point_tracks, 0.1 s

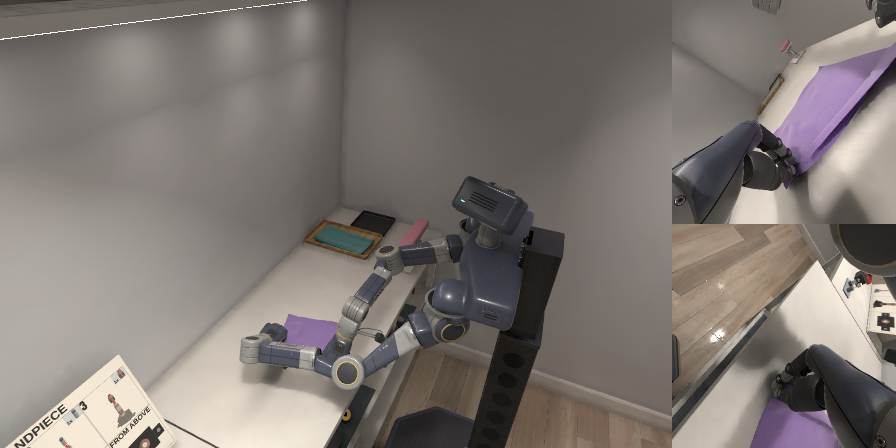R 5 472 1475, -7 62 78, -47 67 -57, 0, tips 15 42 125, 24 48 125, 6 49 126, -11 43 56, -22 42 51. L -199 417 1556, -9 57 81, -49 69 -54, 0, tips 16 -39 125, 24 -51 126, 6 -49 126, -10 -43 56, -22 -42 51. Base. Camera 1179, 2 -86 -51
0: (339.4, 353.3, 1.381)
1: (337.9, 365.1, 1.481)
2: (335.1, 370.4, 1.470)
3: (0.015, 0.042, 0.125)
4: (0.024, 0.048, 0.125)
5: (0.006, 0.049, 0.126)
6: (-0.011, 0.043, 0.056)
7: (-0.022, 0.042, 0.051)
10: (276.5, 331.1, 1.458)
11: (275.3, 346.7, 1.551)
12: (278.6, 341.9, 1.561)
13: (0.016, -0.039, 0.125)
14: (0.024, -0.051, 0.126)
15: (0.006, -0.049, 0.126)
16: (-0.010, -0.043, 0.056)
17: (-0.022, -0.042, 0.051)
base: (0.000, 0.000, 0.000)

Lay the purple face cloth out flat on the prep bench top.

0: (339.2, 354.4, 1.377)
1: (337.7, 366.2, 1.477)
2: (334.9, 371.4, 1.466)
3: (0.016, 0.042, 0.123)
4: (0.024, 0.053, 0.125)
5: (0.006, 0.053, 0.125)
6: (-0.011, 0.042, 0.059)
7: (-0.021, 0.040, 0.054)
10: (276.5, 330.9, 1.459)
11: (275.2, 346.6, 1.551)
12: (278.5, 341.7, 1.562)
13: (0.016, -0.051, 0.121)
14: (0.022, -0.046, 0.124)
15: (0.006, -0.043, 0.123)
16: (-0.010, -0.044, 0.055)
17: (-0.021, -0.041, 0.051)
